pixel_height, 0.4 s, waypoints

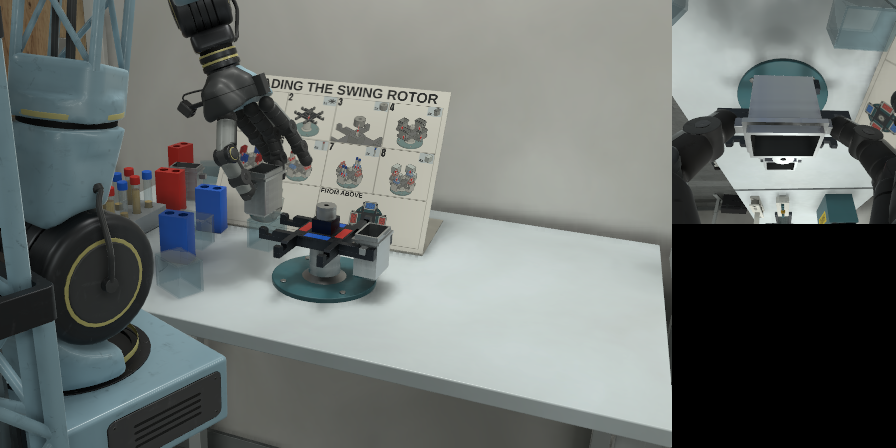R -107 354 1134, 35 93 -13, 41 -3 91, 79, tips 0 -52 176, 30 98 176, 0 50 178, -30 96 176. Base. Camera 514, 1 36 93, 100 -3 0

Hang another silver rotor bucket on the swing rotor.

R277176160500500499485t500508499i500500500m500486499r500500500
